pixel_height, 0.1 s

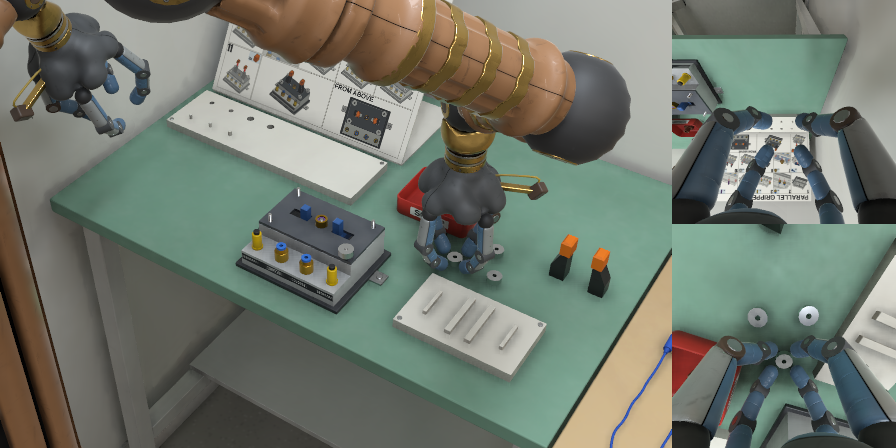R 188 1081 1165, 0 100 0, -83 0 -55, 32, tips 0 -26 179, 26 0 179, 0 26 179, -26 0 179. L -332 880 1279, 26 88 39, -94 33 -12, 50, tips 0 35 179, 35 0 179, 0 -35 179, -34 0 179. Base. Camera 1102, 0 66 75, 100 0 0

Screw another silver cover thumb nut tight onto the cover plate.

R455253019500500500490t500505500i496500500m500495500r505500500 L112102221500500500499t500500499i500500500m500500500r500500500 B500500500
